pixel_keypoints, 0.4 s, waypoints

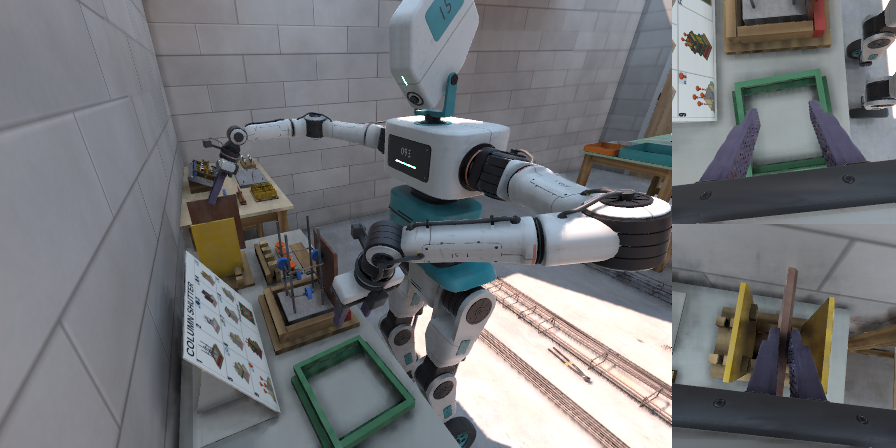R -466 -91 1154, -43 88 22, -40 -40 82, 12. L 35 202 677, -17 66 74, 88 -23 41, 60. Base. Camera 1439, -3 -90 -44

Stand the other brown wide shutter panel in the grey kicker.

R426403530414447533414444524 L528593501529625499501644503 B500500500
